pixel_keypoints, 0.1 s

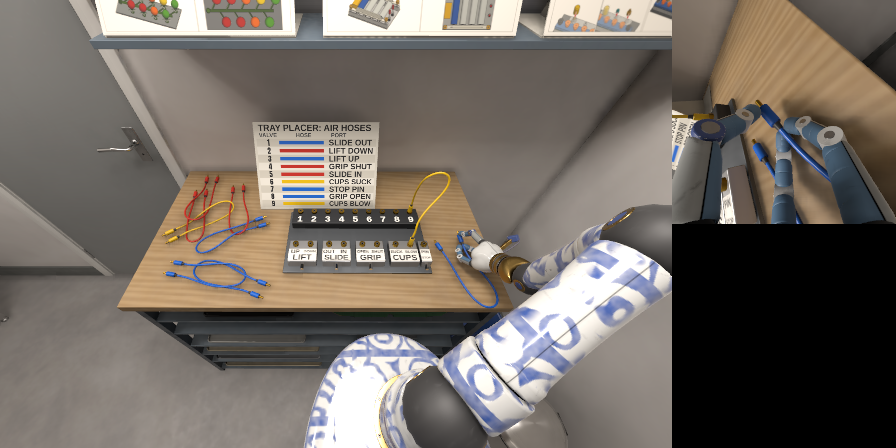R 408 71 868, -18 -23 96, 13 96 25, 21, tips 0 -38 151, 8 4 147, -8 4 147. Base. Head 0 50. Camera 733, 0 -64 -77

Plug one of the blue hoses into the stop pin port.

R652551500625524501625538499t500511499i500500500m500500499 B500500500
